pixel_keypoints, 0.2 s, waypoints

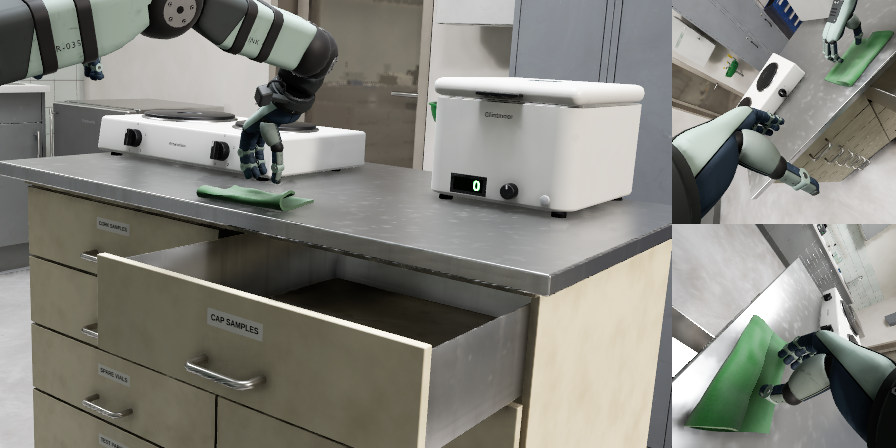R -107 -74 1255, 0 97 23, -68 -17 71, 44, tips 12 11 105, 18 68 105, 3 67 105, -10 68 102. L -383 -217 1227, -5 98 20, -61 13 -78, 81, tips 13 10 103, 18 -89 104, 3 -89 105, -11 -90 102. Camera 388, 5 -98 -20

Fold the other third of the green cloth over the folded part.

R425302498441428504412421496t500500500i500500500m500500500r500500500 L233147500203273500263274500
